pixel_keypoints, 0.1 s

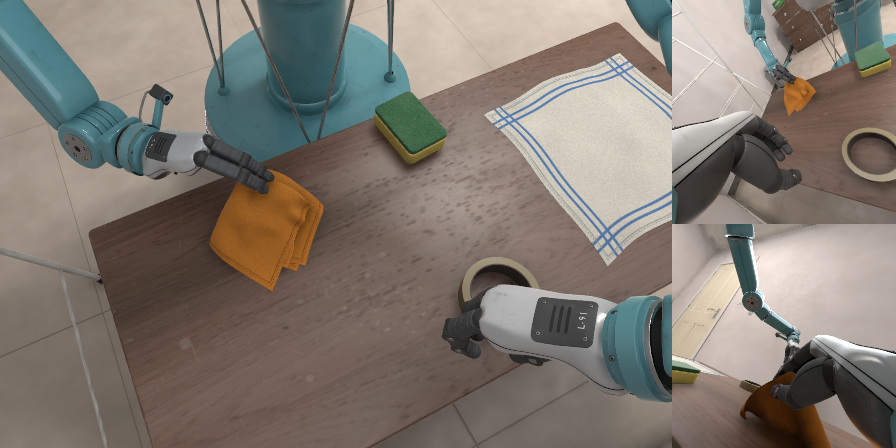R -95 -55 627, 86 37 37, 39 2 -92, 1, tips 16 40 123, 21 56 125, 5 56 125. L 149 111 463, 0 46 89, 94 31 -16, 24, tips 15 -27 124, 21 -67 125, 4 -67 125. Camera 1099, 0 -46 -89

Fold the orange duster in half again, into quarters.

R328372509420433510423432517t501511496i499490496m499497499 L709617500681691501639668500t500500500i500500500m500499500
